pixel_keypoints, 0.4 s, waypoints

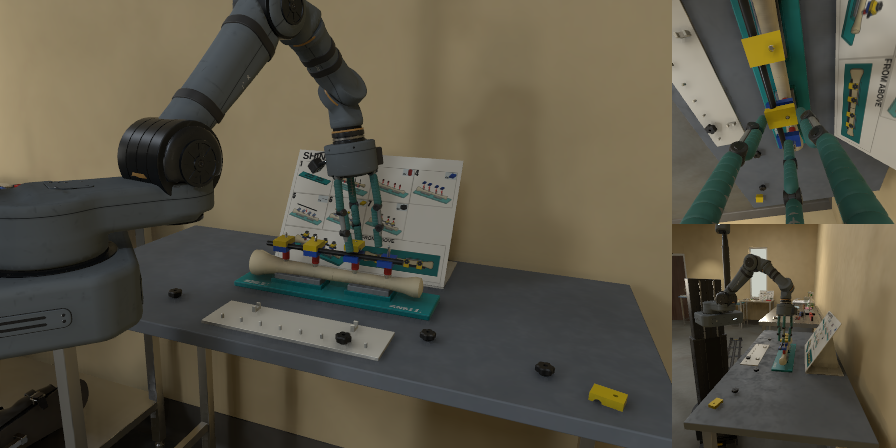R 52 34 1036, 13 97 19, -15 -17 97, 51. Base. Camera 1273, 2 -97 -26

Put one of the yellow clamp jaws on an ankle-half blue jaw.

R517443502527535506521525499 B500500500
